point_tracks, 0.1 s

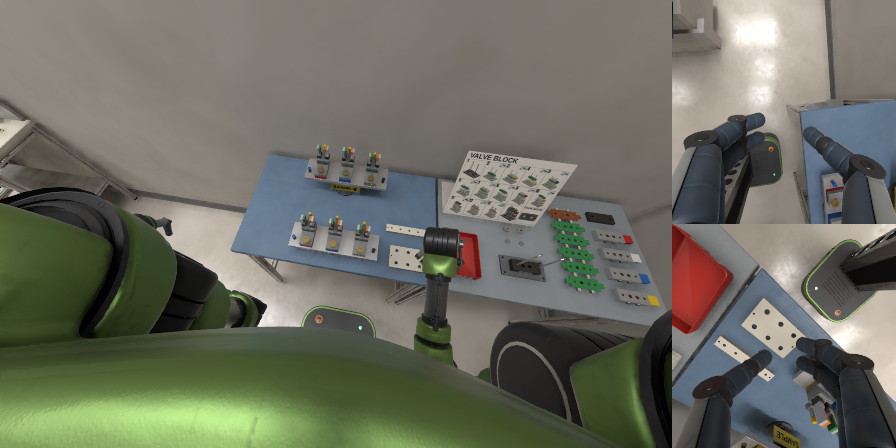R 313 103 775, -1 43 90, -79 55 -27, 26, tips 0 -22 146, 12 22 147, -12 20 147. L -520 53 669, -21 28 94, 37 -86 34, 41, tips 0 30 145, 12 -29 146, -12 -29 147. Base. Camera 962, 0 -44 -90
0: (440.8, 240.2, 0.667)
1: (430.0, 248.9, 0.781)
2: (421.1, 256.7, 0.768)
3: (0.000, -0.022, 0.146)
4: (0.012, 0.022, 0.147)
5: (-0.012, 0.020, 0.147)
10: (135.7, 230.5, 0.557)
11: (167.3, 231.6, 0.680)
12: (154.2, 249.9, 0.659)
13: (0.000, 0.030, 0.145)
14: (0.012, -0.029, 0.146)
15: (-0.012, -0.029, 0.147)
base: (0.000, 0.000, 0.000)

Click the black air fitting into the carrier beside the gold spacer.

0: (446.3, 244.3, 0.675)
1: (435.5, 252.7, 0.789)
2: (426.1, 259.8, 0.777)
10: (135.7, 230.5, 0.557)
11: (167.3, 231.6, 0.680)
12: (154.1, 249.9, 0.659)
14: (0.012, -0.028, 0.146)
